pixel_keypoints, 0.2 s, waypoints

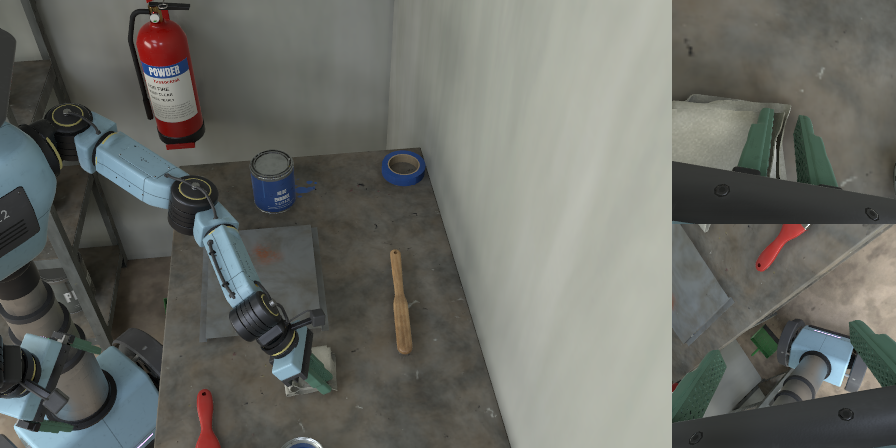R -400 253 1034, 30 36 88, -26 92 -29, 110. L -22 303 1284, 59 67 46, -7 61 -79, 20. Camera 1158, -1 -70 -72

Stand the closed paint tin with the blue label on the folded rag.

R188723500 L448686494486752494487728494
